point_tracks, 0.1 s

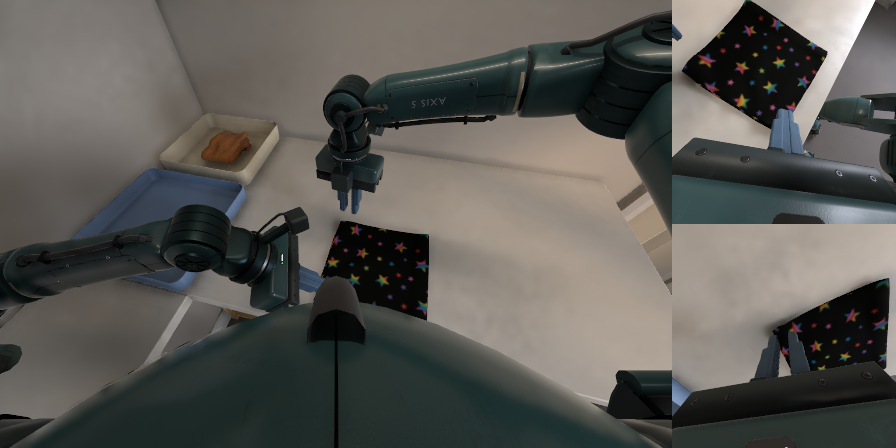R 28 -38 522, 5 64 77, 91 29 -29, 14. L -24 104 425, 64 42 64, 11 78 -62, 0. Base. Head 0 52. Camera 1251, 0 -62 -78
0: (348.4, 155.4, 0.430)
1: (341.1, 202.2, 0.527)
2: (356.4, 206.6, 0.517)
10: (261.6, 261.8, 0.348)
11: (321.1, 290.5, 0.419)
12: (320.3, 279.4, 0.431)
base: (0.000, 0.000, 0.000)
head: (0.001, 0.900)

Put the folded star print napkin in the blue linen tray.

0: (349.8, 155.5, 0.428)
1: (342.0, 202.5, 0.525)
2: (357.5, 206.9, 0.516)
10: (263.7, 261.6, 0.346)
11: (322.8, 290.2, 0.418)
12: (321.7, 279.0, 0.430)
head: (0.003, 0.898)
